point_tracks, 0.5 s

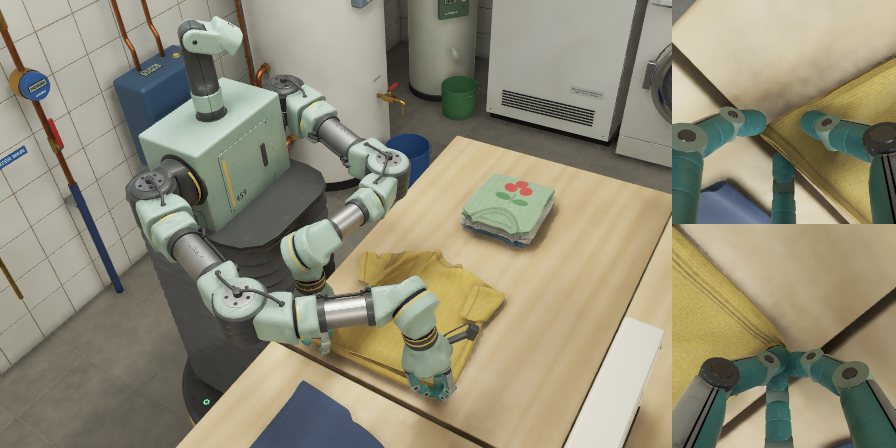R 190 309 1239, 29 75 59, -24 66 -71, 0, tips 0 -3 146, 1 7 144, -10 -1 148. L -35 239 1377, 9 81 59, 64 -50 58, 31, tips 0 23 146, 21 -12 146, -20 -12 147. Base. Camera 1900, -9 -75 -65
0: (424.0, 348.3, 1.167)
1: (438.2, 385.3, 1.246)
2: (436.7, 394.3, 1.232)
3: (0.000, -0.003, 0.146)
4: (0.001, 0.007, 0.144)
5: (-0.010, -0.001, 0.148)
10: (311.6, 295.9, 1.306)
11: (326.1, 331.8, 1.391)
12: (310.0, 346.6, 1.362)
13: (0.000, 0.023, 0.146)
14: (0.021, -0.012, 0.146)
15: (-0.020, -0.012, 0.147)
base: (0.000, 0.000, 0.000)

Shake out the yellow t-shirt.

0: (424.0, 348.3, 1.167)
1: (439.4, 377.7, 1.258)
2: (435.4, 402.3, 1.219)
3: (0.000, 0.021, 0.129)
4: (-0.023, -0.013, 0.121)
5: (0.025, -0.015, 0.119)
10: (309.6, 289.9, 1.294)
11: (320.3, 330.3, 1.371)
12: (312.2, 337.6, 1.356)
13: (0.000, 0.013, 0.144)
14: (0.009, -0.005, 0.142)
15: (-0.009, -0.005, 0.142)
